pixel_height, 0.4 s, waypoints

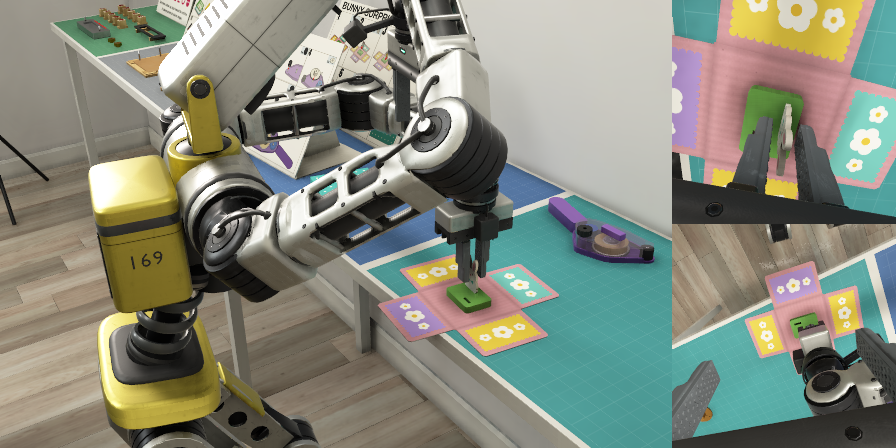R 92 390 999, 0 100 0, -32 0 95, 110. L 180 666 1071, 0 100 0, 92 0 39, 20. Base. Camera 713, -3 47 88, 100 5 0

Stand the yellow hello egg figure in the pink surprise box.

R419125323 L471239104499500500507 B500500500
